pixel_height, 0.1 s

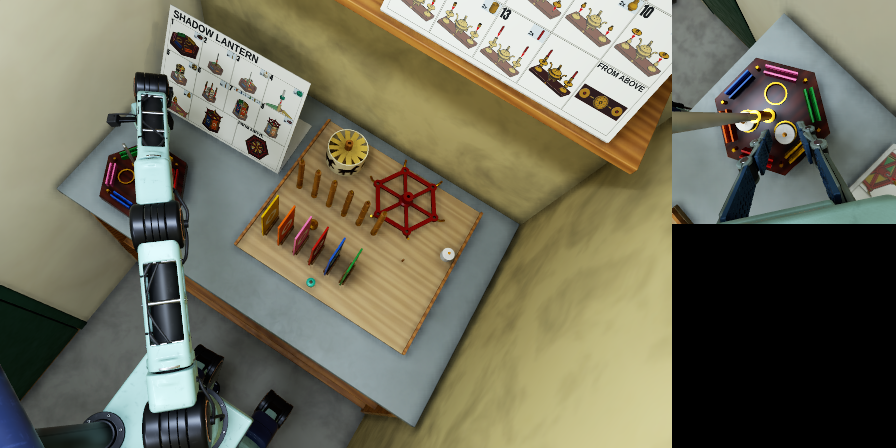R -352 1239 613, -21 97 -12, -47 1 88, 45. Base. Camera 1321, 11 93 34, 99 -12 0

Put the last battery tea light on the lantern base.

R158153119500515501502 B500500500
